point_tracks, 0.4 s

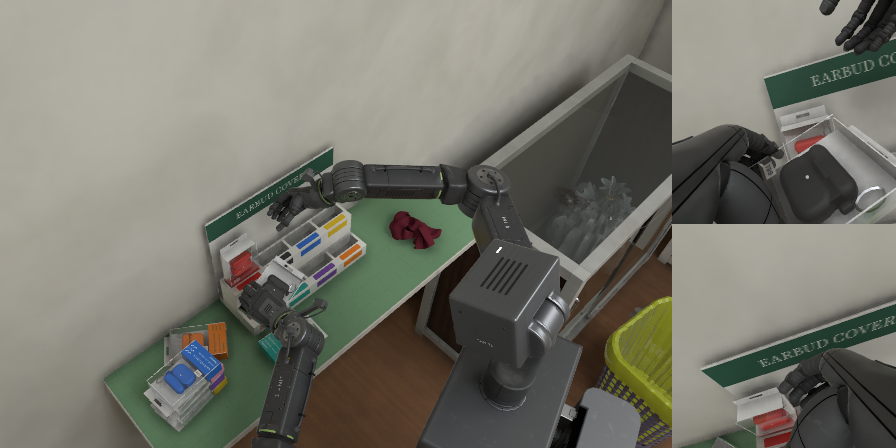R -132 -10 1354, -68 72 11, -33 -43 84, 56, tips 12 5 104, 18 73 105, 3 73 105, -11 74 102, -23 75 92. L -152 167 1381, -9 5 99, 79 61 5, 81, tips 14 10 103, 18 -88 104, 3 -86 105, -11 -85 102, -23 -88 85. Base. Camera 2207, 3 -65 -76
0: (312.2, 178.8, 1.340)
1: (279.8, 226.1, 1.322)
2: (271.4, 211.4, 1.385)
3: (0.012, 0.005, 0.104)
4: (0.018, 0.073, 0.105)
5: (0.003, 0.073, 0.105)
6: (-0.011, 0.074, 0.102)
7: (-0.023, 0.075, 0.092)
10: (266.5, 301.3, 1.261)
11: (285.3, 310.4, 1.383)
12: (249.6, 283.7, 1.378)
13: (0.014, 0.010, 0.103)
14: (0.018, -0.088, 0.104)
15: (0.003, -0.086, 0.105)
16: (-0.011, -0.085, 0.102)
17: (-0.023, -0.088, 0.085)
base: (0.000, 0.000, 0.000)

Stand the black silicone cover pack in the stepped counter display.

0: (305.5, 180.6, 1.332)
1: (270.1, 225.0, 1.299)
2: (262.4, 213.7, 1.366)
5: (0.003, 0.074, 0.105)
7: (-0.023, 0.076, 0.092)
10: (258.9, 298.6, 1.233)
11: (268.1, 289.0, 1.361)
12: (234.0, 270.2, 1.330)
13: (0.008, -0.006, 0.105)
14: (0.017, -0.079, 0.106)
15: (0.003, -0.073, 0.105)
16: (-0.010, -0.077, 0.103)
17: (-0.023, -0.087, 0.086)
